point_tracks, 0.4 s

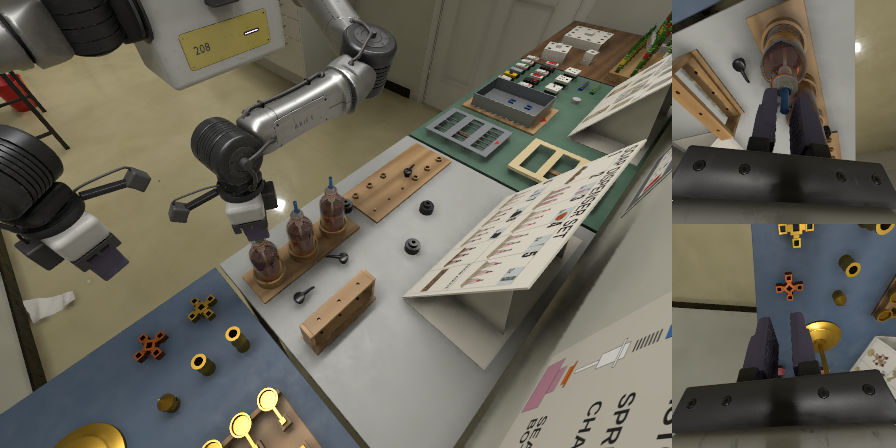R -335 56 447, 3 63 78, 85 39 -35, 16. L -144 8 556, 3 63 78, -23 -75 62, 16. Base. Camera 608, -3 -63 -78
0: (41.8, 206.5, 0.354)
1: (98.5, 256.0, 0.454)
2: (113.1, 266.7, 0.441)
10: (237.6, 178.4, 0.463)
11: (255.4, 219.8, 0.568)
12: (256.9, 235.0, 0.545)
base: (0.000, 0.000, 0.000)

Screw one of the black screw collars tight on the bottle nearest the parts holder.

10: (232.6, 154.8, 0.438)
11: (252.7, 203.1, 0.542)
12: (253.1, 218.3, 0.519)
